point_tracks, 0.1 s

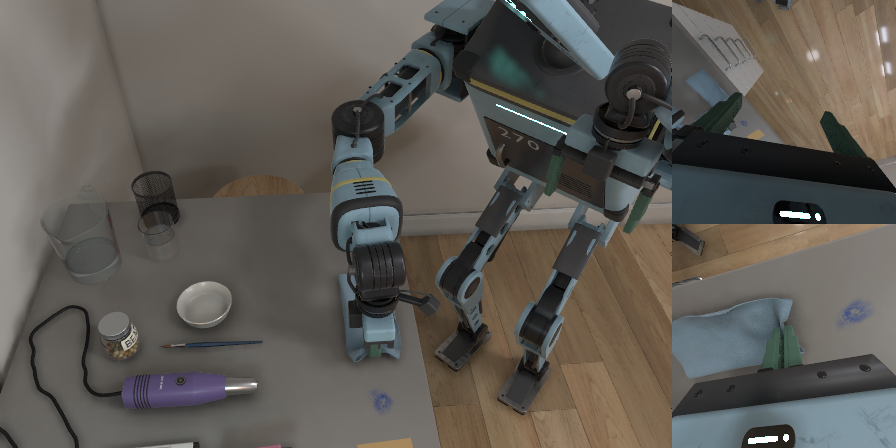R 66 214 1074, 1 72 69, 6 69 -72, 3. L 366 -28 891, 0 72 69, 75 46 -47, 110. Camera 917, 0 -72 -69
0: (375.6, 302.3, 0.991)
1: (372.6, 340.6, 1.082)
2: (374.0, 351.8, 1.065)
10: (615.2, 135.0, 0.808)
11: (633.5, 223.8, 0.860)
12: (547.8, 184.0, 0.922)

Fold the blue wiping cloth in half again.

0: (373.9, 292.0, 1.002)
1: (372.1, 338.7, 1.082)
2: (373.4, 347.8, 1.065)
10: (614.9, 134.8, 0.808)
11: (633.2, 223.6, 0.860)
12: (547.5, 183.8, 0.922)
